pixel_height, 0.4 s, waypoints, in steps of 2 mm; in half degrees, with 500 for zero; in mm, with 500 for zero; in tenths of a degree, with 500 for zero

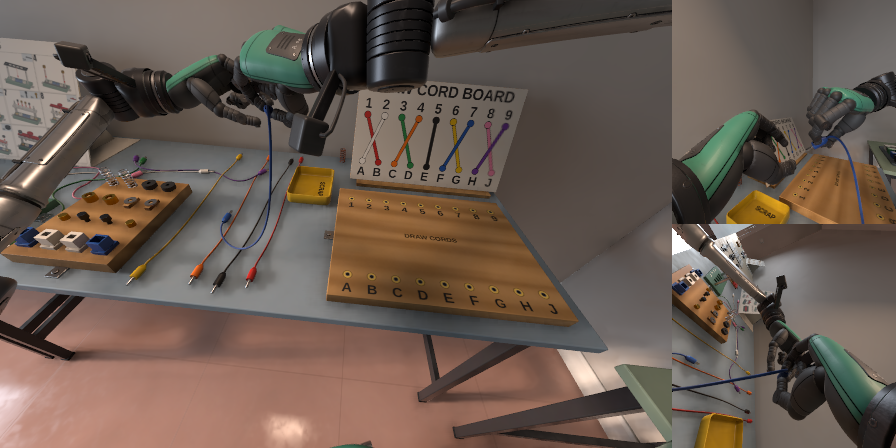R -94 116 362, -24 74 63, -86 -46 21, 2, tips 18 33 107, 19 56 109, 6 45 63, -10 42 56, -22 42 51. L -121 126 402, 86 47 -20, -49 66 -57, 12, tips 15 -28 125, 15 -66 126, 6 -43 74, -10 -40 66, -22 -39 60. Base. Camera 1162, 4 69 72, 100 -6 0

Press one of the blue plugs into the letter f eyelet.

R276113523493502500498t500506496i502488492m500500500r500500500l500500500 L241104520500498507500t500500500i500500500m500500500r500500500l500500500 B500500500
